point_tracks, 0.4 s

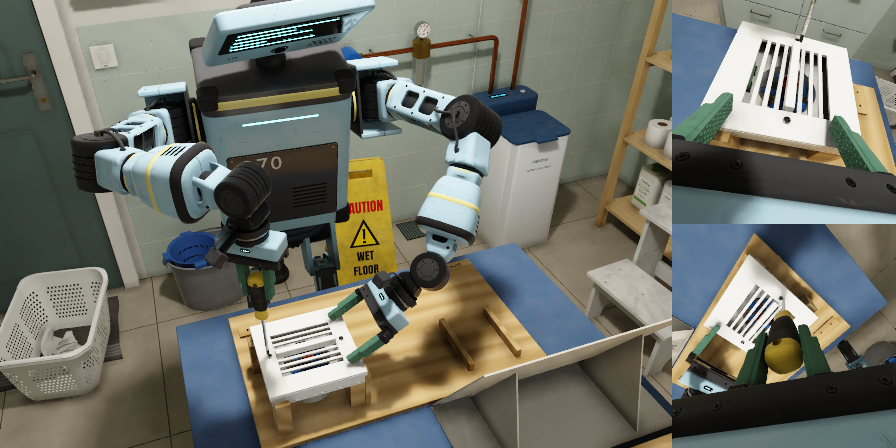R -136 115 1047, 4 80 59, -95 -16 27, 32. L 16 217 1163, -79 60 11, -30 -55 78, 109. Base. Camera 988, -3 -81 -59
0: (249.3, 234.5, 0.976)
1: (271.3, 291.3, 1.040)
2: (244.0, 285.7, 1.054)
10: (392.3, 298.0, 1.149)
11: (333.1, 311.9, 1.213)
12: (354.0, 357.9, 1.113)
base: (0.000, 0.000, 0.000)

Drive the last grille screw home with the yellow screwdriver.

0: (251.2, 236.2, 0.972)
1: (261.2, 293.9, 1.036)
2: (258.8, 286.6, 1.051)
10: (392.2, 299.8, 1.153)
11: (333.6, 313.7, 1.218)
12: (354.4, 360.0, 1.117)
